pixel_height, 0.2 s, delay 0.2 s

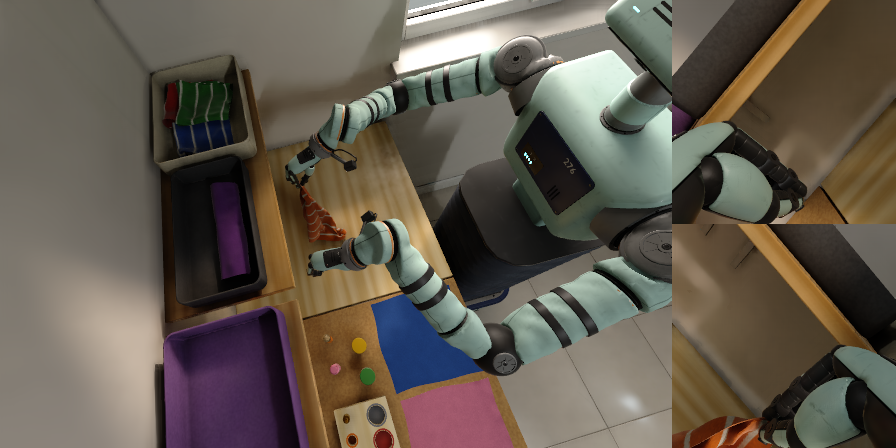R -143 667 407, -22 97 -8, -92 -24 -32, 0, tips 11 29 105, 17 41 105, 4 40 106. L -82 667 178, -23 97 -4, 96 24 16, 0, tips 11 -37 104, 18 -41 105, 3 -41 105. Base. Camera 955, -6 92 40, 100 7 0

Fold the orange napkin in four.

R298182288500500500501t502513496i500493497m500494497 L319268288500500500500t502494498i499504498m500502499 B500500500
